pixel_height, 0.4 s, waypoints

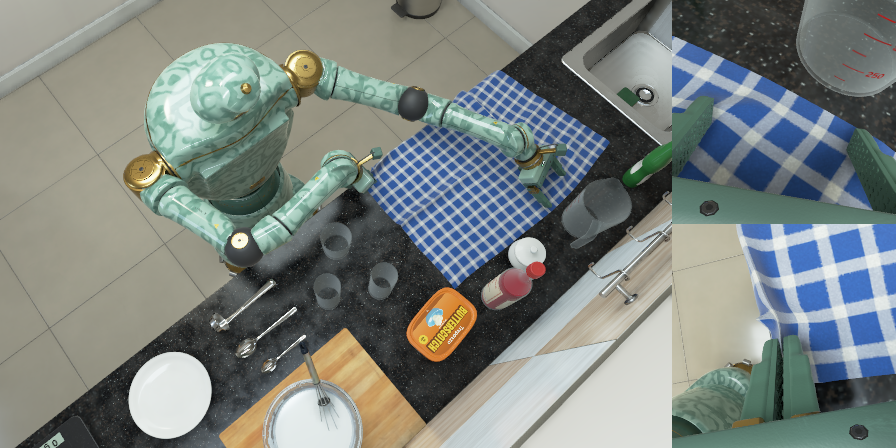R 80 1255 586, 39 86 33, 64 0 -76, 3. L 599 1263 548, 68 63 -38, -48 -1 -88, 99. Camera 1280, -1 94 33, 100 1 0

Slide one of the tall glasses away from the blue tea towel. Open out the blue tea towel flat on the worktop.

R366173025500500500497 L549167048499488510500
